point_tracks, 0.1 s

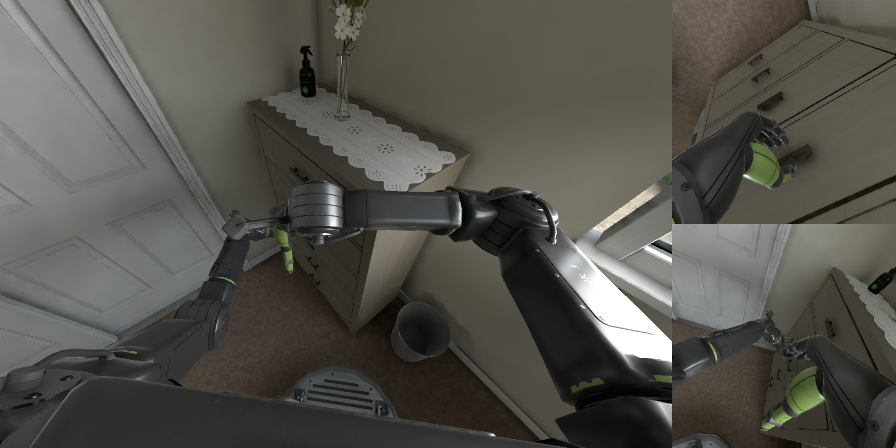R -119 47 488, -19 70 69, -42 -69 59, 96, tips 15 -12 123, 21 106 124, 4 106 125, -13 107 122, -28 104 102. L -163 -26 860, 68 -56 48, 0 -65 -76, 29, tips 17 -30 122, 20 -71 124, 4 -76 124, -13 -82 121, -27 -83 109. Camera 1370, 0 -65 -76
0: (282.1, 202.8, 0.405)
1: (288.4, 266.2, 0.454)
2: (273.6, 225.9, 0.521)
3: (0.015, -0.012, 0.123)
4: (0.021, 0.106, 0.124)
5: (0.004, 0.106, 0.125)
6: (-0.013, 0.107, 0.122)
7: (-0.028, 0.104, 0.102)
10: (266.9, 234.4, 0.803)
11: (291.8, 211.9, 0.842)
12: (293.5, 220.4, 0.879)
13: (0.017, -0.030, 0.122)
14: (0.020, -0.071, 0.124)
15: (0.004, -0.076, 0.124)
16: (-0.013, -0.082, 0.121)
17: (-0.027, -0.083, 0.109)

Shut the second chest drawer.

0: (282.2, 202.2, 0.405)
1: (288.5, 265.7, 0.454)
2: (273.8, 225.5, 0.522)
3: (0.016, -0.012, 0.123)
4: (0.022, 0.106, 0.124)
5: (0.004, 0.107, 0.125)
7: (-0.028, 0.104, 0.103)
10: (259.0, 237.5, 0.786)
11: (284.2, 212.2, 0.816)
12: (287.4, 224.8, 0.871)
13: (0.015, -0.014, 0.124)
14: (0.021, -0.080, 0.126)
15: (0.004, -0.081, 0.125)
16: (-0.013, -0.082, 0.122)
